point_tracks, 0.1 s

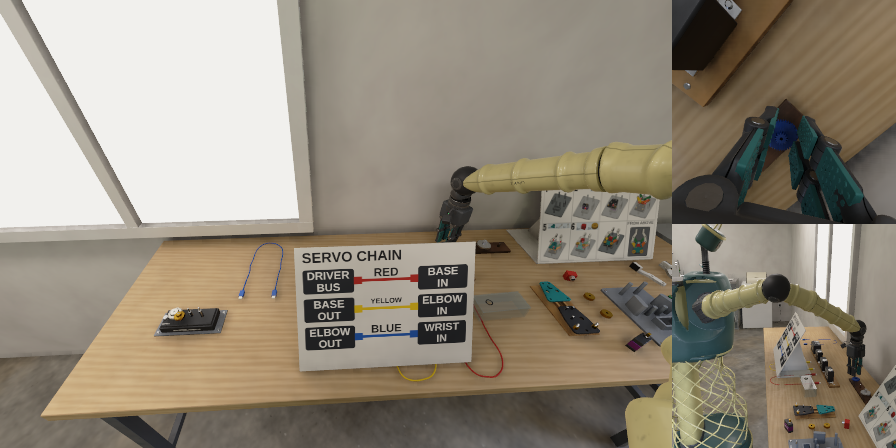R 389 53 946, -1 79 61, -50 -54 68, 25. Base. Head -6 37. Camera 1493, 0 -80 -60
0: (454.9, 210.1, 0.872)
1: (450.3, 241.7, 0.931)
2: (440.5, 234.4, 0.961)
base: (0.000, 0.000, 0.000)
head: (-0.105, 0.644)

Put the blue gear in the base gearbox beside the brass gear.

0: (454.1, 209.8, 0.872)
1: (449.6, 241.4, 0.931)
2: (439.8, 234.1, 0.961)
head: (-0.103, 0.645)
